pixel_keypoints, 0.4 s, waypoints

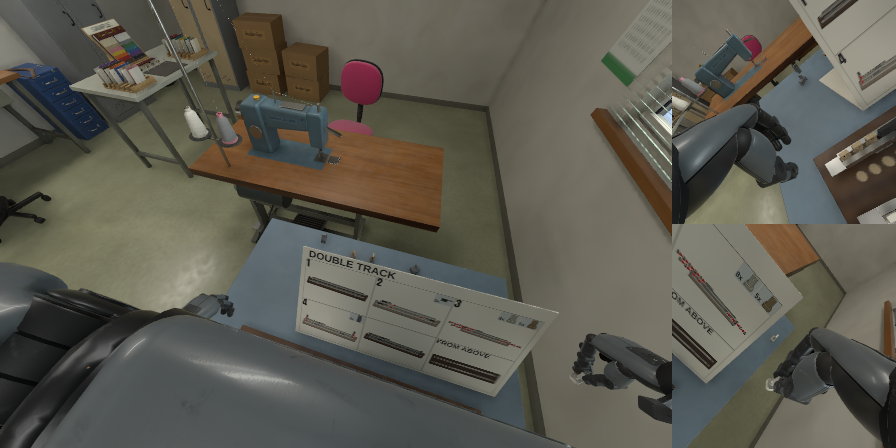R 501 295 450, 5 77 63, 14 -63 76, 0, tips 16 35 124, 24 50 125, 6 52 124, -13 42 57. L -297 251 579, 0 59 81, -30 77 -56, 29, tips 17 -24 124, 26 -70 125, 6 -70 125, -13 -40 67. Base. Camera 744, 0 -59 -81

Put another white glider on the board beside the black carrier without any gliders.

R792744438741777458736758458t505515495i500495498m500498498r500501499 L362624499378660496391627503t500501500i500500500m500500500r500500499 B500500500
